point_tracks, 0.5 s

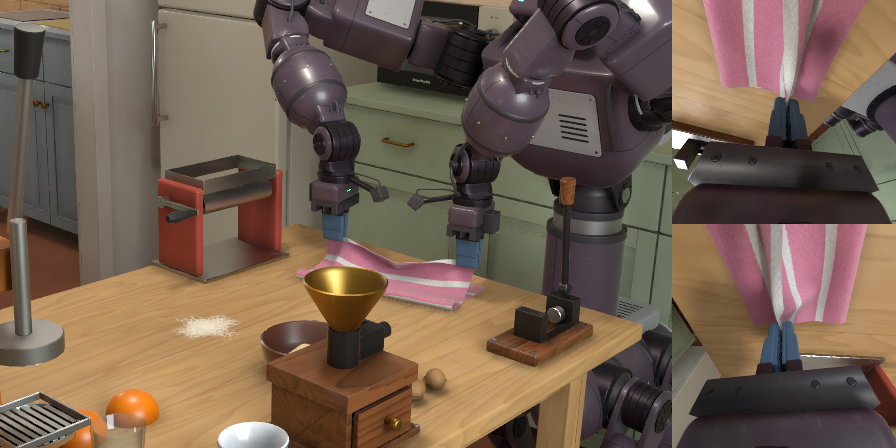R -2 16 2040, -2 95 30, -46 26 -85, 3. L 232 63 1925, -4 96 27, 46 -22 86, 3. Camera 682, 3 -96 -29
0: (335.3, 169.2, 2.004)
1: (336.7, 230.0, 2.050)
2: (331.1, 233.2, 2.031)
10: (472.0, 192.4, 1.893)
11: (469.5, 257.0, 1.935)
12: (464.9, 260.3, 1.916)

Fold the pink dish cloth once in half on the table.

0: (343.7, 183.8, 2.042)
1: (344.9, 243.2, 2.088)
2: (339.5, 246.5, 2.069)
10: (477.1, 207.9, 1.932)
11: (474.5, 270.8, 1.975)
12: (469.9, 274.2, 1.955)
